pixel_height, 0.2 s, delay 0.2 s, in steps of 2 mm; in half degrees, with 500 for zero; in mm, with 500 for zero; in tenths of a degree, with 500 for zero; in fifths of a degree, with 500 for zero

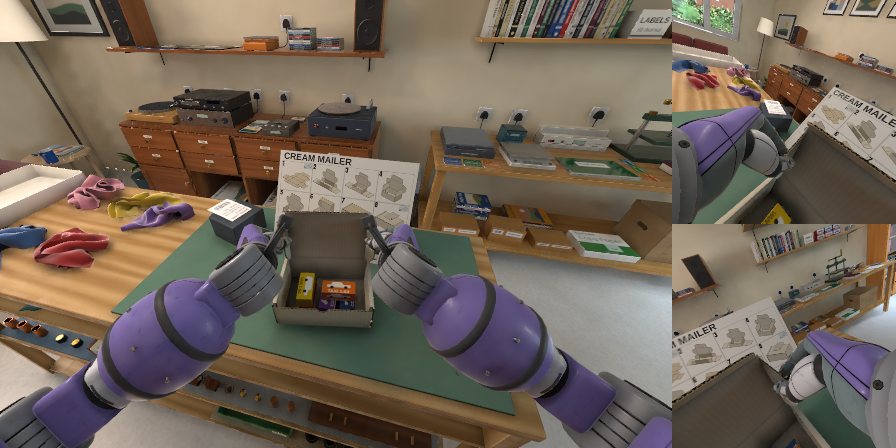R 79 365 408, -46 62 64, 81 0 59, 0, tips 17 40 124, 20 57 127, 4 53 125, -12 49 120. L -110 362 406, 43 62 66, 83 2 -55, 1, tips 17 -40 124, 16 -58 125, 3 -54 125, -12 -48 120. Base. Head 0 38. Camera 1374, 0 62 79, 100 0 0

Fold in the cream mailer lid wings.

R375242504499490500506t497496499i496501499m500503499r500505500 L277240505499518498506t500503499i499497500m500497500r500497500 E499500
